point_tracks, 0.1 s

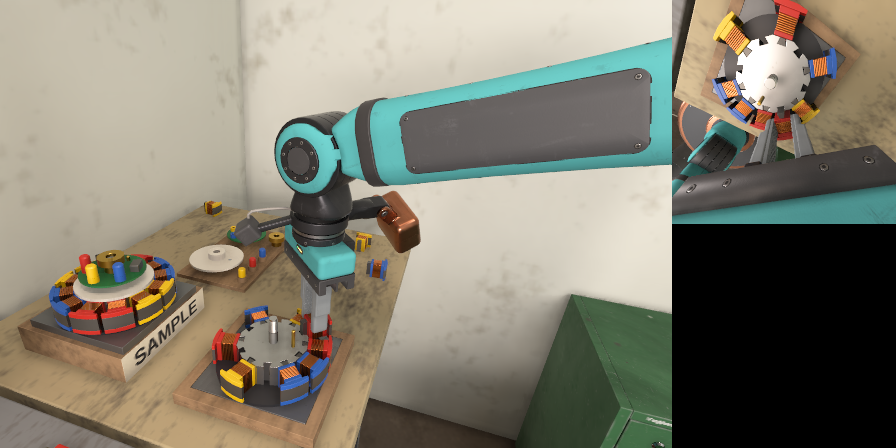R -29 123 526, -7 91 42, -46 -40 79, 20. Base. Camera 408, 6 -91 -42
0: (317.4, 235.1, 0.476)
1: (319.7, 323.6, 0.510)
2: (307.2, 306.1, 0.542)
base: (0.000, 0.000, 0.000)

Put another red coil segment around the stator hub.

0: (316.7, 240.4, 0.478)
1: (316.0, 323.6, 0.520)
2: (309.8, 314.7, 0.536)
